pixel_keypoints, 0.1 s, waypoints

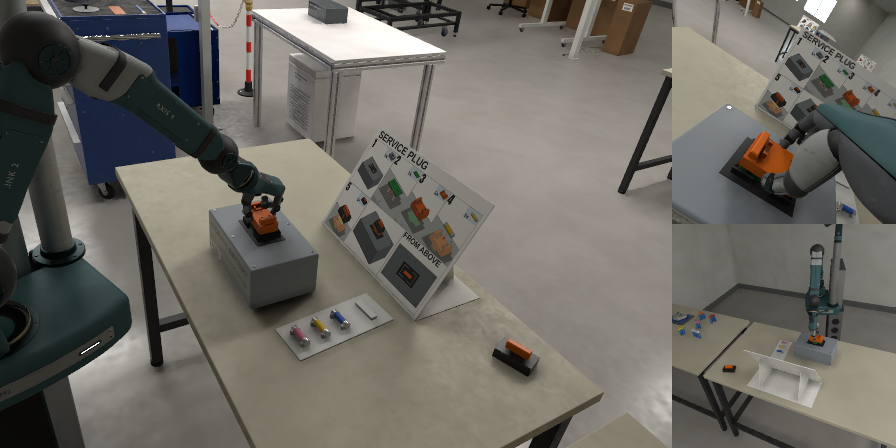R -163 -23 1231, -17 69 70, 87 -23 44, 25, tips 15 18 124, 16 72 125, 6 44 63. Base. Camera 816, 9 -84 -54

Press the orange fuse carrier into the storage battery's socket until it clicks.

R431426503420489506433484500t501511498i501489498m500500500
